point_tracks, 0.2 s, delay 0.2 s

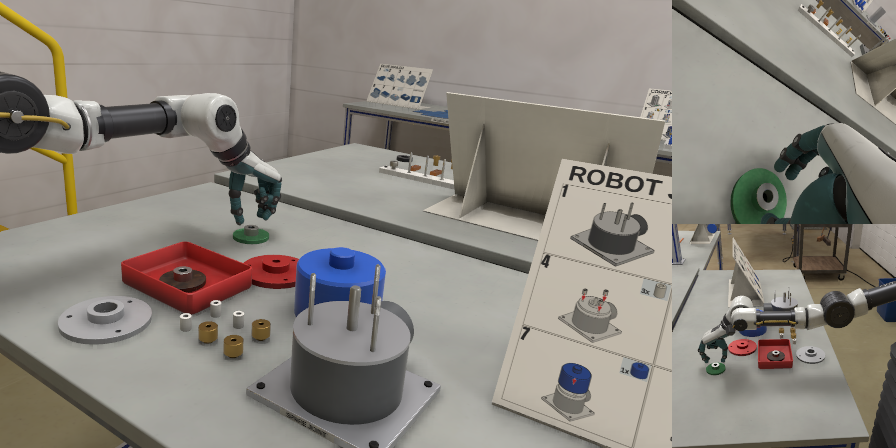R -161 -18 1036, -8 94 33, 66 -20 72, 41, tips 15 19 124, 23 75 126, 7 75 125, -10 41 66, -21 39 59. Base. Camera 387, 8 -94 -33
0: (252.6, 152.3, 0.996)
1: (238.3, 216.8, 1.014)
2: (263.0, 210.9, 1.058)
3: (0.015, 0.019, 0.124)
4: (0.023, 0.075, 0.126)
5: (0.007, 0.075, 0.125)
6: (-0.010, 0.041, 0.066)
7: (-0.021, 0.039, 0.059)
base: (0.000, 0.000, 0.000)

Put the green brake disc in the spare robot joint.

0: (253.0, 152.6, 0.995)
1: (238.8, 217.2, 1.013)
2: (263.5, 211.1, 1.057)
5: (0.007, 0.074, 0.125)
